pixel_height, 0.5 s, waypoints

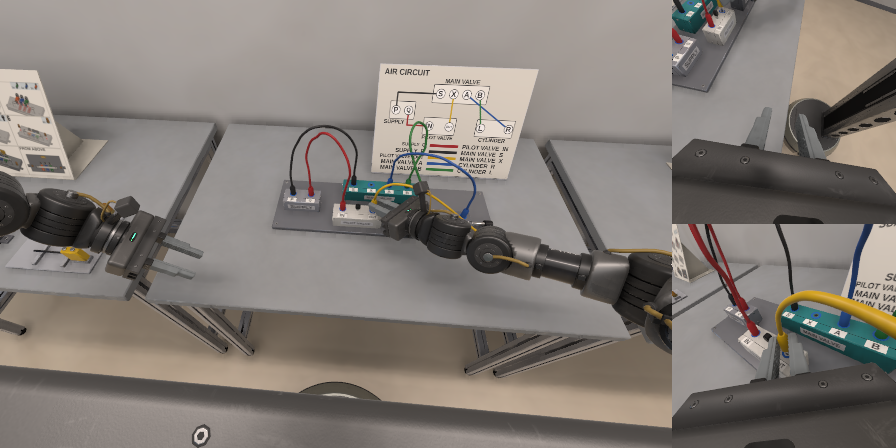R 103 572 469, -60 38 71, 76 0 65, 13. L -280 502 265, 77 64 -6, -7 0 -100, 34. Base. Head 5 54. Camera 656, 0 81 58, 100 0 0

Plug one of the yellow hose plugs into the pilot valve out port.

R375209063500500500487 L191263153500500500500 B500500500
